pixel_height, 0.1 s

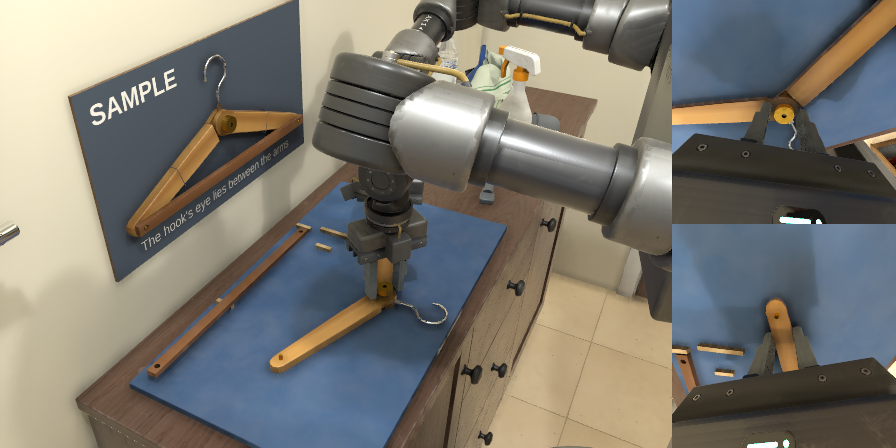R 91 647 929, 0 100 0, 99 0 -11, 26. L 73 631 759, 0 100 0, 91 0 42, 36. Camera 675, 0 56 83, 100 0 0

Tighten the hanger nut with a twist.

R387230028500500500474 L384284043500433500500
